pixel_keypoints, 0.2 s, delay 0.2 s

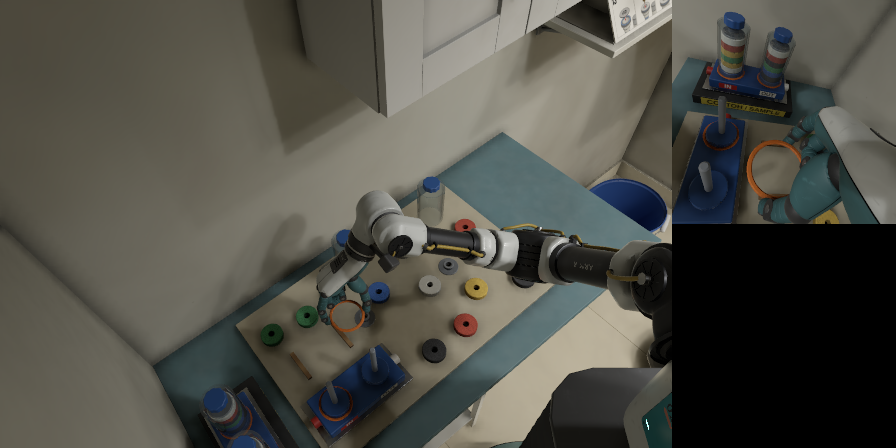R 19 177 1022, 19 79 58, -95 29 -8, 44, tips 15 6 124, 15 84 125, 6 45 63, -10 42 56, -22 42 51. Base. Camera 1965, -12 -59 -80

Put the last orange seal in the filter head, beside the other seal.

R519616467544670472521689468t500510500i501491500m500499501r500500500l500500500 B500500500
